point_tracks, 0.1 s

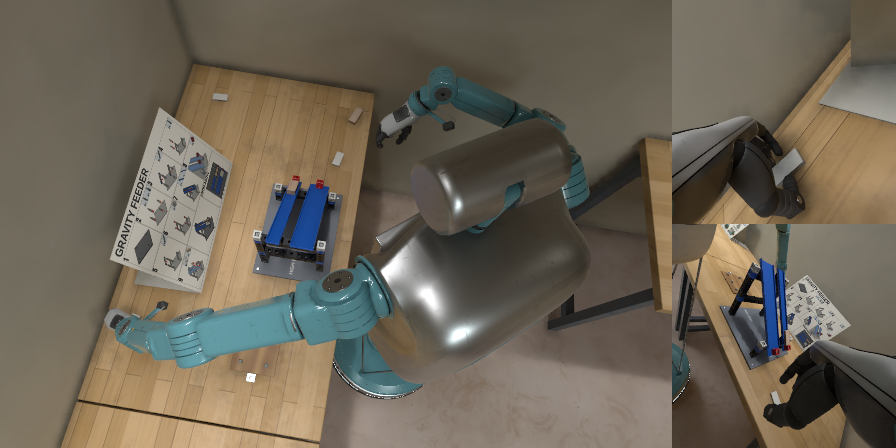R 149 -224 1243, -5 36 93, -96 24 -14, 21, tips 15 22 125, 15 73 125, 6 43 74. L -561 275 1241, -5 36 93, 93 36 -9, 20, tips 16 -23 106, 17 -71 107, 6 -43 74. Base. Camera 1282, 5 -36 -93
0: (396.7, 116.6, 1.131)
1: (396.2, 140.2, 1.245)
2: (382.0, 143.3, 1.240)
3: (0.015, 0.022, 0.125)
4: (0.015, 0.073, 0.125)
5: (0.006, 0.043, 0.074)
10: (113.2, 315.7, 1.129)
11: (137.6, 325.7, 1.239)
12: (124.8, 320.1, 1.243)
13: (0.016, -0.023, 0.106)
14: (0.017, -0.071, 0.107)
15: (0.006, -0.043, 0.074)
base: (0.000, 0.000, 0.000)

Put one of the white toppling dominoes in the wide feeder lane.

0: (396.7, 116.6, 1.131)
1: (396.2, 140.2, 1.246)
2: (381.9, 143.4, 1.240)
3: (0.016, 0.022, 0.125)
10: (113.9, 315.9, 1.132)
11: (138.1, 325.9, 1.243)
12: (125.3, 320.3, 1.246)
13: (0.016, -0.022, 0.106)
14: (0.016, -0.072, 0.107)
